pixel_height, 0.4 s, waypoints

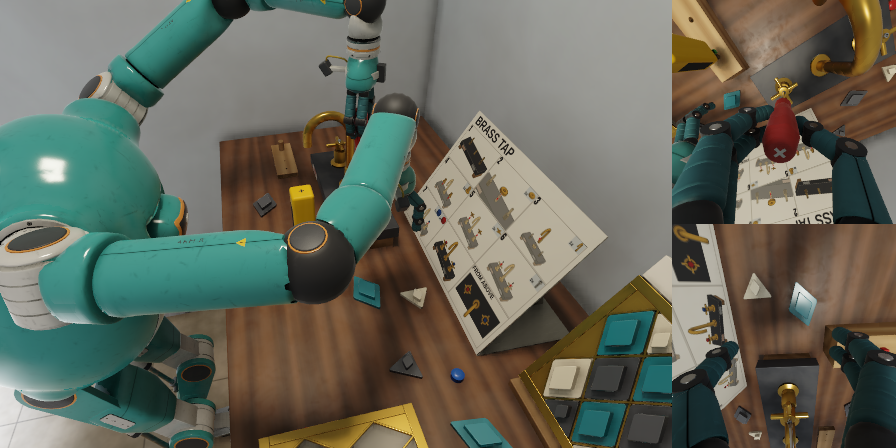R 86 541 610, 0 100 0, -97 0 -22, 104, tips 0 -61 146, 12 60 147, -12 60 147. L 44 413 774, 0 100 0, 34 0 94, 17, tips 0 17 145, 12 -18 146, -12 -15 145. Base. Camera 692, -1 65 76, 100 2 0

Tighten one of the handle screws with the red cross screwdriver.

R386229151t500500500i500500500m500500499 L361130273500500500485t500475488i500525489m500516494 B500500500
